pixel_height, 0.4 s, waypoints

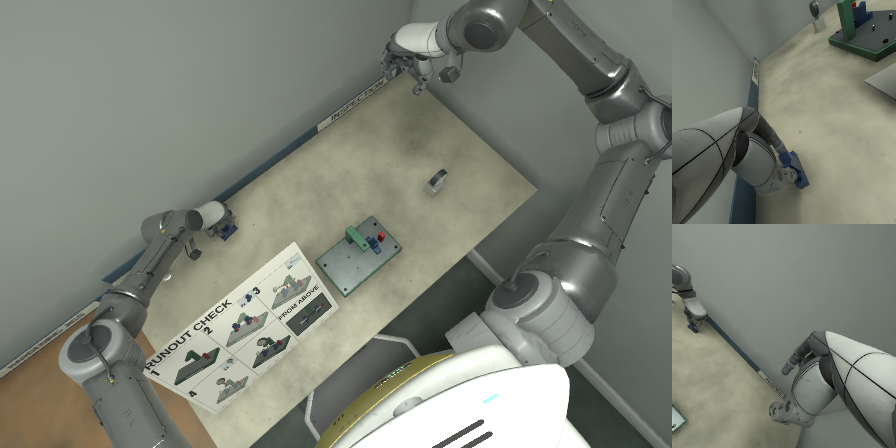R 118 646 521, 0 100 0, -80 0 60, 29, tips 13 19 133, 16 82 135, 7 47 80, -11 43 71. L -342 1076 363, 0 100 0, -66 0 -75, 8, tips 15 -32 134, 17 -65 135, 7 -47 71, -11 -45 62. Base. Camera 1118, -2 94 33, 100 2 0

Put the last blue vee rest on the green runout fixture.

R401081472500500500499t501500500i500500500m500500500r500500500 L221222086500500500492t505459480i508539477m500499497r500499499 B500500500
